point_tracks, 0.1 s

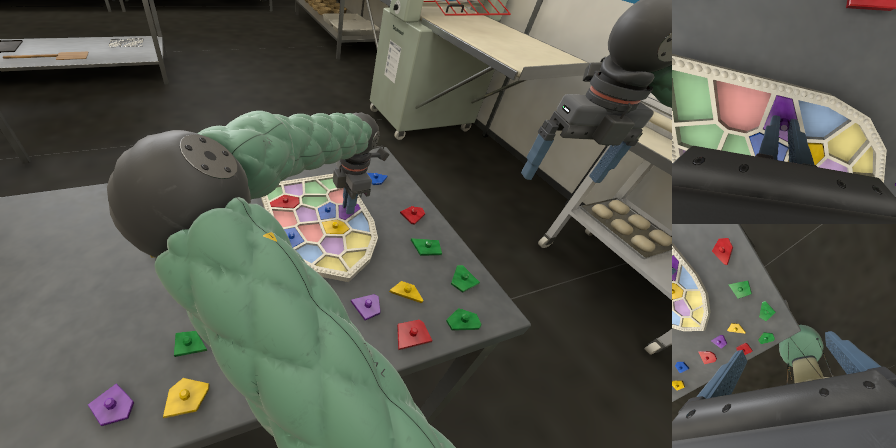R 377 -85 574, -7 72 69, 100 4 7, 110. L 32 -45 894, -8 72 69, 35 67 -65, 13. Base. Camera 615, 8 -72 -69
0: (608.2, 101.4, 0.491)
1: (525.4, 169.4, 0.569)
2: (600.3, 173.0, 0.579)
10: (352.9, 166.9, 0.811)
11: (350.0, 209.7, 0.883)
12: (345.2, 201.5, 0.905)
base: (0.000, 0.000, 0.000)

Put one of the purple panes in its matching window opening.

0: (608.3, 101.4, 0.491)
1: (525.5, 169.4, 0.569)
2: (600.4, 173.0, 0.578)
10: (352.8, 167.4, 0.813)
11: (351.3, 212.5, 0.879)
12: (343.8, 199.6, 0.913)
